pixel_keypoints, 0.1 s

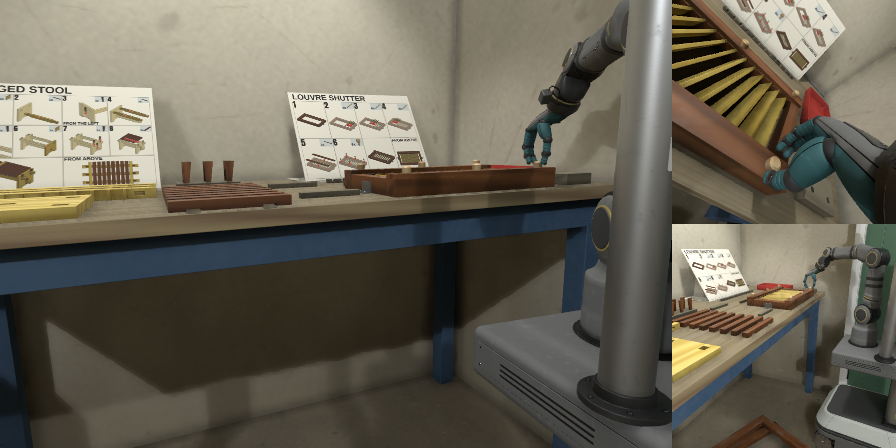R 450 -145 988, 2 99 17, -22 -16 96, 31, tips 13 18 105, 17 61 106, 3 61 105. Base. Camera 893, -2 -99 -17

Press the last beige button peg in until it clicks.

R702323502706406502692404502t500500500i500500500m500500500 B500500500
